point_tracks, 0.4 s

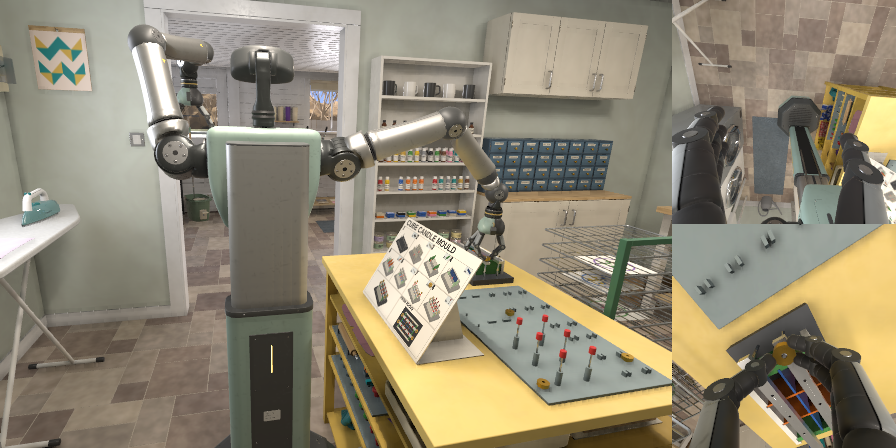R 556 115 1477, -5 96 27, -97 -10 20, 18, tips 0 -18 144, 23 13 145, 0 18 146, -23 78 145. L -541 -357 1508, -3 96 26, 97 -3 23, 126, tips 0 76 145, 23 -74 147, 0 -74 147, -23 -74 147. Base. Camera 1432, 3 -96 -26
0: (490.8, 222.8, 1.445)
1: (491.3, 254.7, 1.473)
2: (480.4, 253.5, 1.481)
3: (0.000, -0.018, 0.144)
4: (0.023, 0.013, 0.145)
5: (0.000, 0.018, 0.146)
6: (-0.023, 0.078, 0.145)
10: (189.1, 94.7, 1.476)
11: (211.5, 128.6, 1.525)
12: (170.5, 127.8, 1.491)
13: (0.000, 0.076, 0.145)
14: (0.023, -0.074, 0.147)
15: (0.000, -0.074, 0.147)
16: (-0.023, -0.074, 0.147)
base: (0.000, 0.000, 0.000)

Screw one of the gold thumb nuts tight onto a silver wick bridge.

0: (492.5, 223.4, 1.440)
1: (490.2, 255.8, 1.463)
2: (485.4, 253.6, 1.483)
3: (0.000, -0.009, 0.141)
4: (0.023, 0.010, 0.144)
5: (0.000, 0.008, 0.143)
10: (189.1, 94.7, 1.476)
11: (211.5, 128.6, 1.525)
12: (170.5, 127.7, 1.491)
